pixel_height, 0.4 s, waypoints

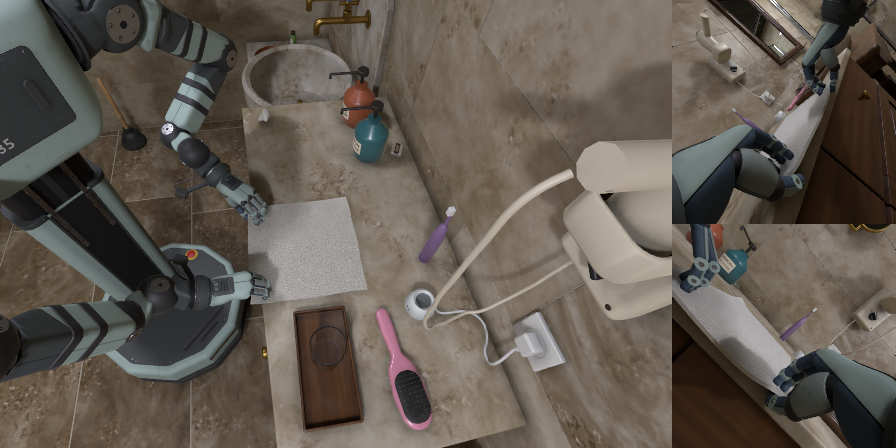R -120 728 285, 44 88 16, 87 -47 18, 13, tips 13 28 105, 17 53 106, 4 55 106, -10 52 102. L -155 730 466, 37 88 -28, -76 47 46, 24, tips 13 -23 104, 17 -57 106, 3 -62 105, -10 -54 103. Camera 737, 6 84 53, 100 -7 0

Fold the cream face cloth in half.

R257289006500500501487t501515495i500489497m500494498r500496500 L251219005500500501489t500493499i500508499m501503500r500503500
